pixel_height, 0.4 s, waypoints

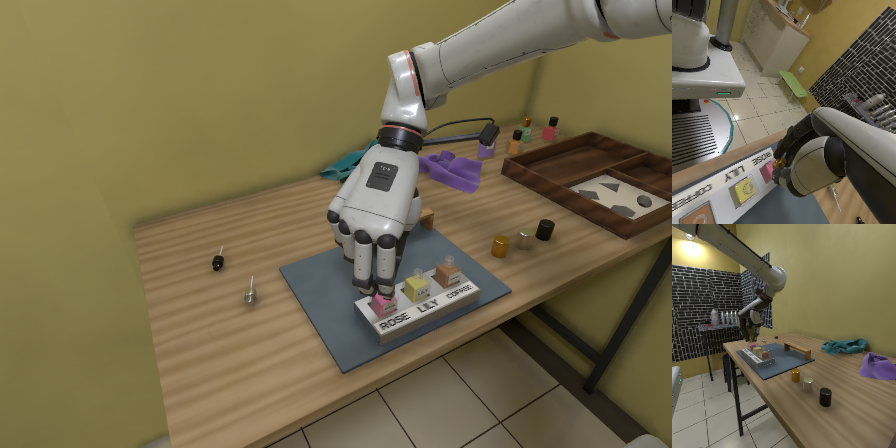R 63 417 441, 0 100 0, -49 0 -87, 11, tips 21 49 177, 34 84 178, 9 80 178, -15 61 79, -31 60 72. Camera 513, -2 58 82, 100 3 0

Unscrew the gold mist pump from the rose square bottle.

R384278096500500500505t500497500i500503500m500503500r500500500l501500500
